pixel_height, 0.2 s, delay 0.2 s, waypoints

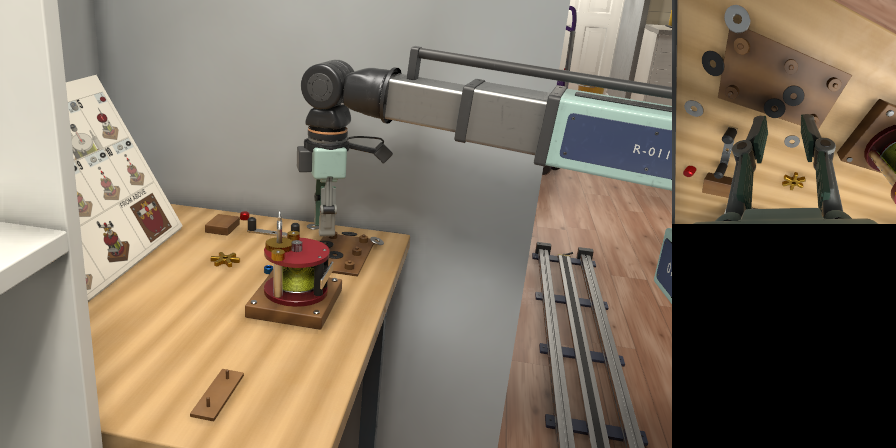R -1 405 1043, 1 100 0, 18 0 -98, 37. Base. Camera 466, 2 36 93, 100 -4 0

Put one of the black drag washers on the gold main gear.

R325226047500503500500 B500499500
